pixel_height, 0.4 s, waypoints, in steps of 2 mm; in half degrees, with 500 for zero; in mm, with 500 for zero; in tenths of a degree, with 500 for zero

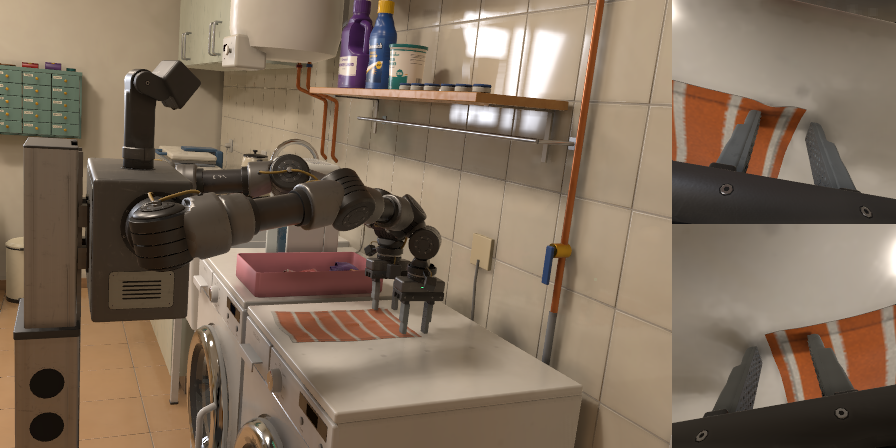R 228 507 1487, -2 100 -1, -94 -2 -34, 46. L 171 507 1650, 0 100 -10, 94 3 34, 45. Base. Camera 1375, 2 18 98, 100 -8 0

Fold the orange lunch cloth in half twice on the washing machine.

R413329431 L384306431 B500500500
